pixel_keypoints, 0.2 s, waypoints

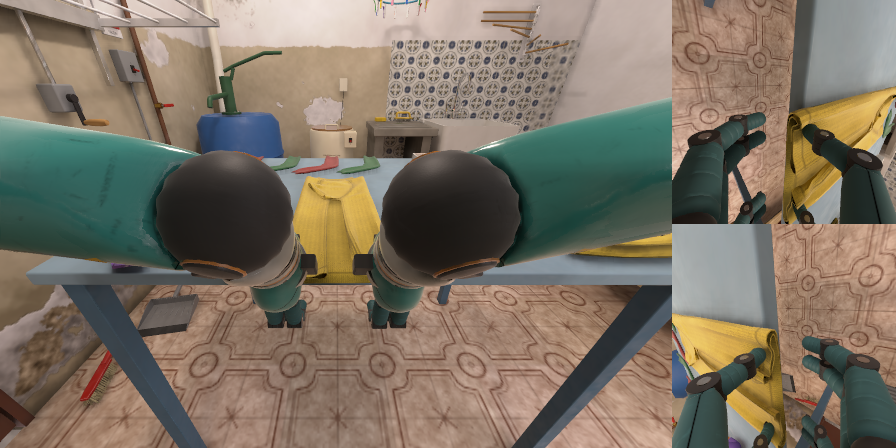R 64 90 355, 1 41 91, 0 91 -41, 39, tips 0 -29 145, 12 28 147, -12 28 146. L -62 90 356, 0 41 91, 0 -91 41, 40, tips 0 29 145, 12 -28 147, -12 -28 147. Base. Head 0 29. Camera 248, 0 -88 -48

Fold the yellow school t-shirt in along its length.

R561573493541562497542618515t500501500i500497500m500497500 L438573493459561497457618515t500499500i500501500m500501500 B500500500
